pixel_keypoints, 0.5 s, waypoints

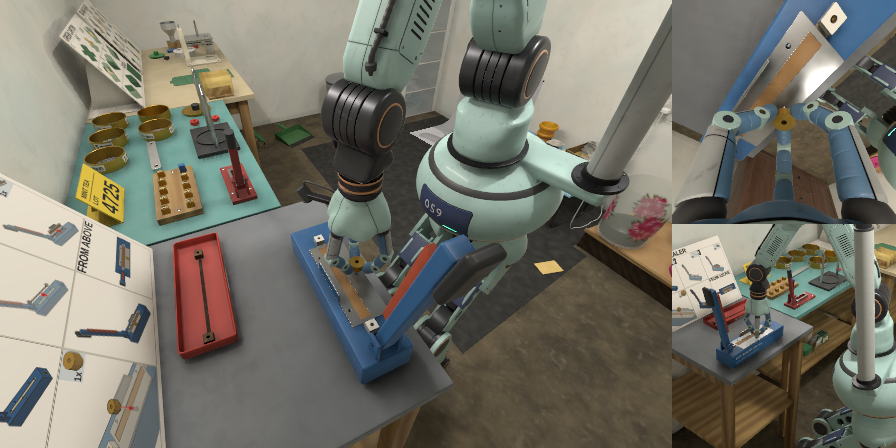R 34 64 541, 1 74 67, 82 -39 42, 19, tips 0 -17 146, 15 8 146, -16 9 146. Base. Camera 498, -2 -74 -67

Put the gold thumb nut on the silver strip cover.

R521476505514563511525553499t500521489i474487482m524484483 B499501500
